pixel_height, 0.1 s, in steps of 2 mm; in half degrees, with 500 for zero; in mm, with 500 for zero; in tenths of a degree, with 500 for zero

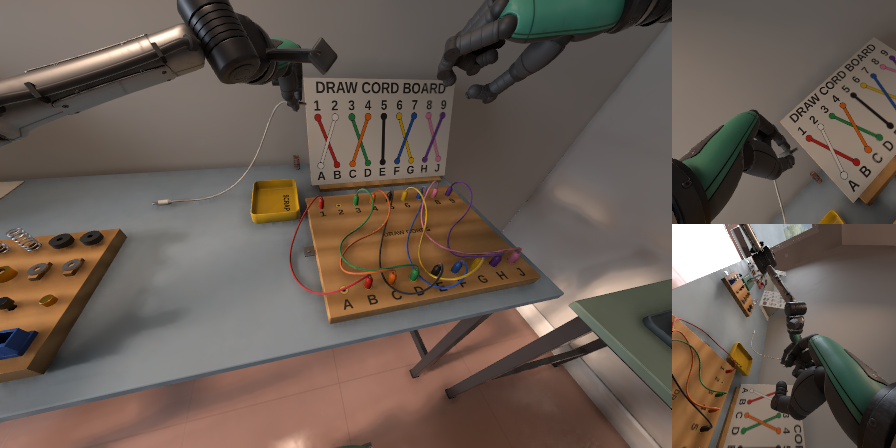R 156 65 328, -37 79 48, -93 -32 -19, 13, tips 17 27 106, 17 68 108, 6 43 74, -10 40 66, -21 39 60. L -71 128 490, 8 83 55, -14 56 -82, 1, tips 15 -35 125, 16 -57 125, 7 -45 63, -10 -43 56, -22 -42 51. Base. Camera 1166, 4 69 73, 100 -6 0

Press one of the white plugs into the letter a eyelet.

R453090550500500500501t500500500i500500500m500500500r500500500l500500500 L294110513494516503499t501487496i502510497m500500500r500500501l500500500
